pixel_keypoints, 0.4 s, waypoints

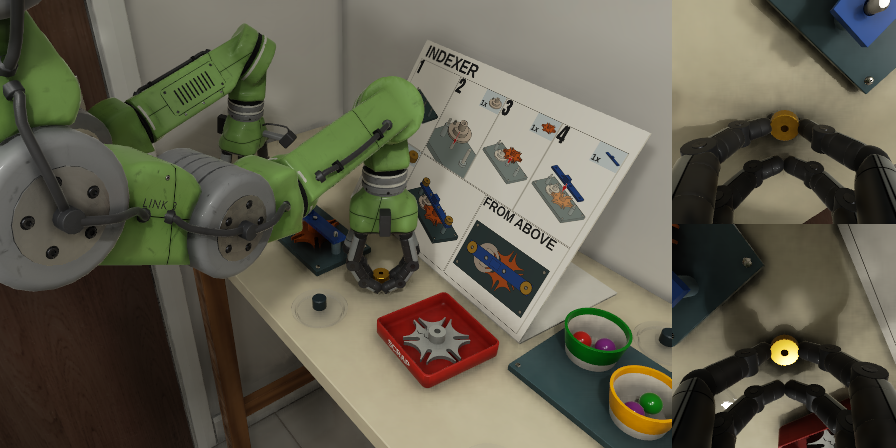R 65 80 860, 1 87 50, 100 1 -3, 20, tips 18 -17 147, 18 19 146, -18 7 142, -18 -7 142. L -169 -65 1077, -12 80 59, -30 54 -79, 20, tips 18 18 146, 18 -18 146, -18 -7 143, -18 7 143. Base. Camera 569, -1 -83 -56

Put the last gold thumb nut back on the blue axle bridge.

R547451484536562485553563485t500509496i500487495m500498499r500501499 L408340488403435494409425483t500491497i500513496m500501500r500498499 B500500500
